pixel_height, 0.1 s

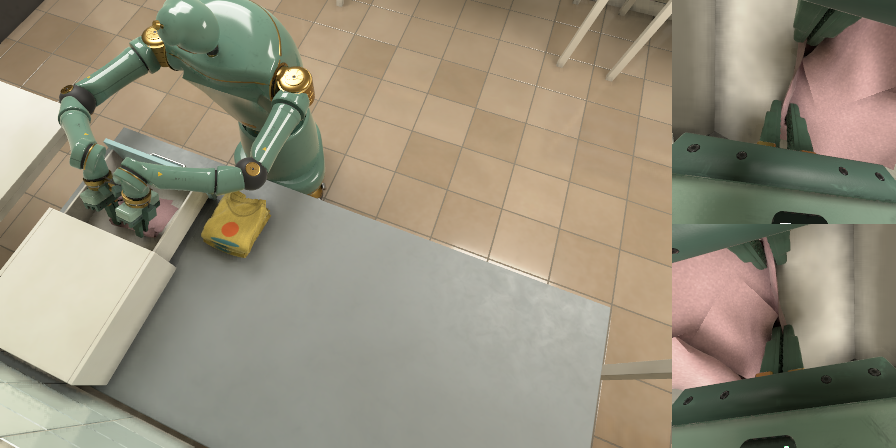R -658 1013 448, -1 88 -47, -33 -45 -83, 2. L -580 1013 412, -27 89 -37, 34 45 83, 9. Base. Camera 1060, -2 92 39, 100 2 0

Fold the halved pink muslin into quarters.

R115217057503500499498 L140229054503500499496
